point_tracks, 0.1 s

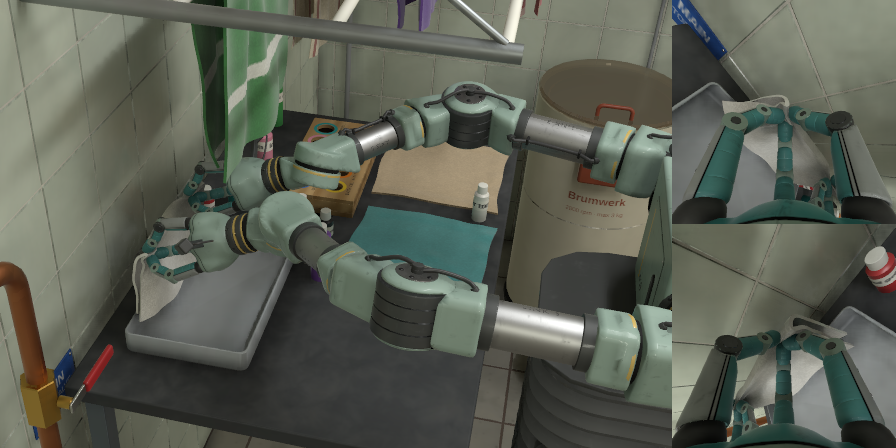R -240 -46 1596, -89 20 41, 39 81 44, 0, tips 0 -13 144, 5 4 141, -5 2 141. L -282 48 1458, -89 20 41, -39 -80 -45, 4, tips 0 13 144, 8 -3 142, -8 -3 142. Base. Camera 1027, 3 -82 -57
0: (253.8, 180.5, 1.547)
1: (190.6, 191.1, 1.591)
2: (196.0, 201.1, 1.600)
3: (0.000, -0.013, 0.144)
4: (0.005, 0.004, 0.141)
5: (-0.005, 0.002, 0.141)
10: (218.3, 238.9, 1.409)
11: (149.7, 248.0, 1.453)
12: (157.0, 260.1, 1.464)
13: (0.000, 0.013, 0.144)
14: (0.008, -0.003, 0.142)
15: (-0.008, -0.003, 0.142)
base: (0.000, 0.000, 0.000)

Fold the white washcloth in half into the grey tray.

0: (255.6, 180.6, 1.546)
1: (189.8, 187.1, 1.587)
2: (200.6, 206.5, 1.604)
3: (0.000, 0.011, 0.128)
4: (-0.019, -0.011, 0.119)
5: (0.018, -0.010, 0.120)
10: (220.7, 239.6, 1.409)
11: (149.7, 245.3, 1.450)
12: (162.1, 265.6, 1.467)
13: (0.000, -0.011, 0.128)
14: (-0.018, 0.010, 0.119)
15: (0.019, 0.011, 0.120)
